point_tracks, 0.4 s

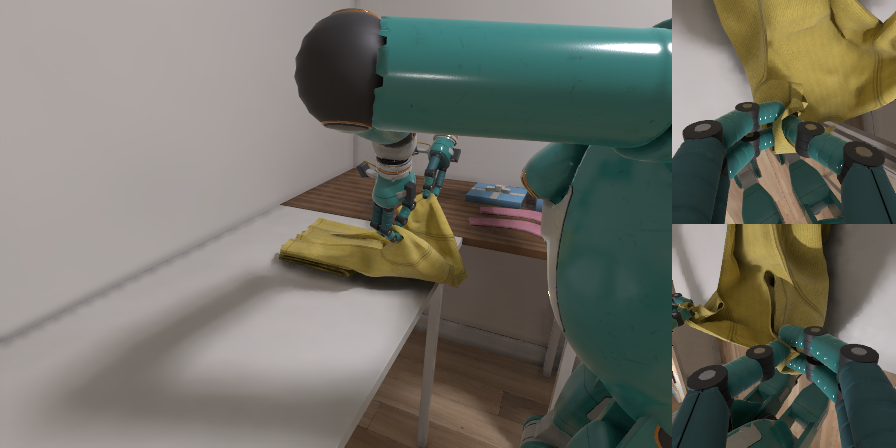R 220 -71 979, -35 90 -24, 32 36 88, 0, tips 0 -3 142, 12 4 145, -12 7 146. L 117 11 790, 12 71 70, 72 -55 43, 0, tips 0 5 142, 12 -8 144, -12 -8 145. Base. Camera 1229, -1 -93 -37
0: (440.2, 150.9, 1.007)
1: (425.3, 191.8, 0.970)
2: (426.3, 195.3, 0.988)
3: (0.000, -0.003, 0.142)
4: (0.012, 0.004, 0.145)
5: (-0.012, 0.007, 0.146)
10: (393.6, 181.0, 0.706)
11: (397.9, 226.0, 0.794)
12: (391.3, 231.6, 0.785)
13: (0.000, 0.005, 0.142)
14: (0.012, -0.008, 0.144)
15: (-0.012, -0.008, 0.145)
base: (0.000, 0.000, 0.000)

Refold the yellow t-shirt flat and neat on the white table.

0: (440.7, 148.4, 0.999)
1: (425.8, 189.9, 0.963)
2: (426.8, 193.3, 0.980)
3: (0.000, 0.013, 0.133)
4: (0.012, -0.008, 0.139)
5: (-0.012, -0.009, 0.138)
10: (387.0, 187.4, 0.671)
11: (394.9, 229.2, 0.765)
12: (388.8, 236.2, 0.756)
13: (0.000, -0.009, 0.134)
14: (0.012, 0.005, 0.139)
15: (-0.012, 0.005, 0.139)
